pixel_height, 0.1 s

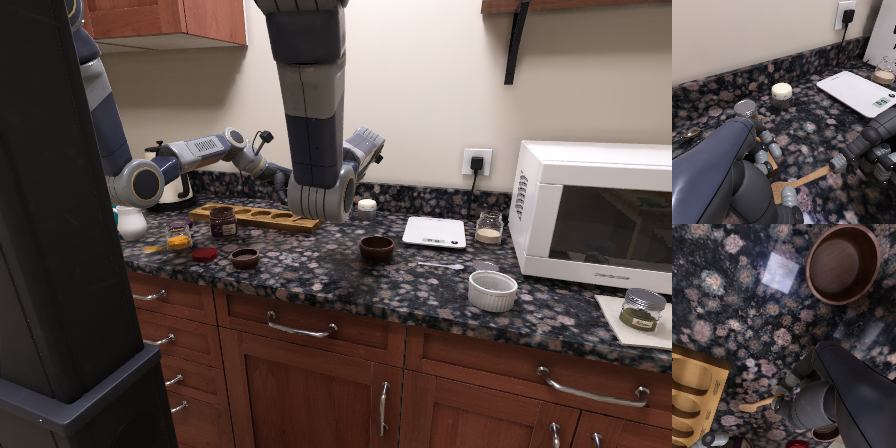R -47 304 925, -77 40 50, 30 91 -28, 0, tips 15 40 124, 16 55 125, 6 45 63, -10 42 56, -22 41 51. L -107 292 971, 47 83 -30, -54 0 -84, 22, tips 17 -21 106, 17 -72 108, 6 -44 74, -10 -41 66, -22 -39 59. Base. Camera 409, 0 35 94, 100 1 0

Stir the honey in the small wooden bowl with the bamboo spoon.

R315211106498497496501t502509497i501491497m500500500r500500500l500500500 L294200121500500500501t500500500i500500500m500500500l500500499 B500500500
